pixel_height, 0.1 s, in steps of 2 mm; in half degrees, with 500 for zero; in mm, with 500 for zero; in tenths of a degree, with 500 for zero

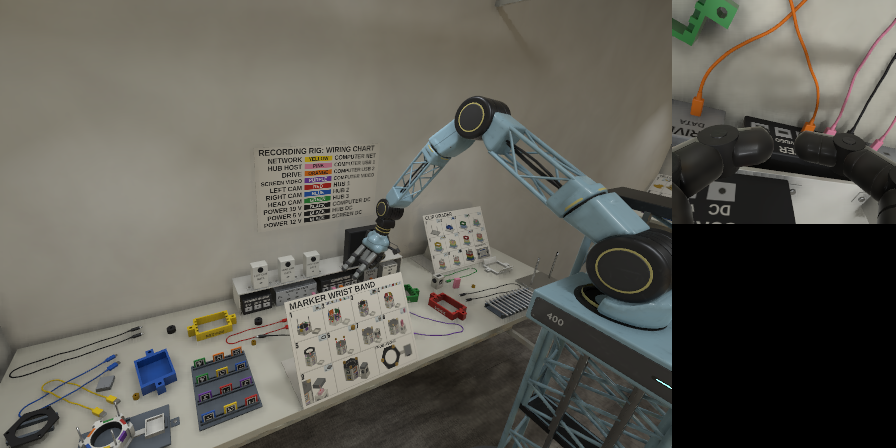R 169 696 1185, -22 98 2, -69 -14 -71, 14, tips 0 -20 158, 30 124 157, 0 18 160, -30 124 157. Base. Camera 1636, 2 39 92, 100 -5 0

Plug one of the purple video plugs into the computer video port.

R379262490498490501501t500500500i500500500m500500500r500500500 B500500500
